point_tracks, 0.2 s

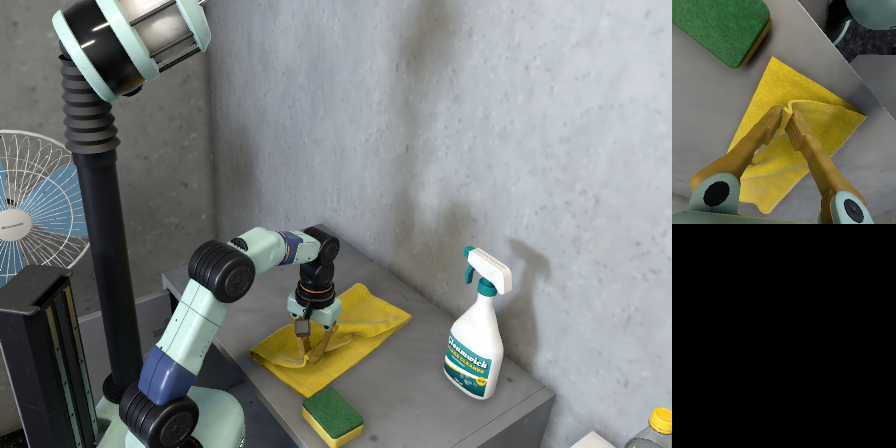R -45 234 1104, -8 89 46, -89 -27 38, 4. Camera 797, 5 -87 -49
0: (314.1, 297.0, 1.049)
1: (315.8, 354.0, 1.100)
2: (304.4, 349.5, 1.108)

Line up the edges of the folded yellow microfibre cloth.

0: (313.4, 289.8, 1.042)
1: (314.0, 347.7, 1.092)
2: (304.6, 343.6, 1.100)
